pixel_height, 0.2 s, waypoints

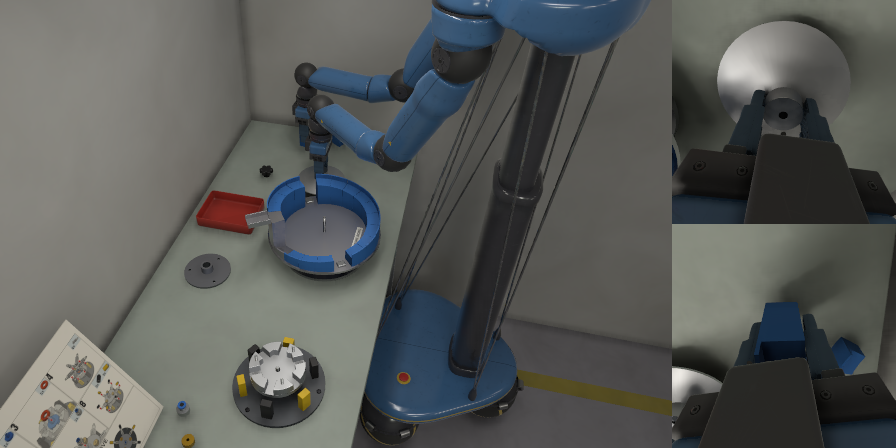R -78 1098 1630, 0 100 0, 31 0 95, 39. L -28 1089 1421, 0 100 0, 22 0 98, 40. Base. Camera 1159, 1 68 73, 100 -2 0

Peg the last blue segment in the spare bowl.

R310131070500533500462 L322158118501500500460 B500500500
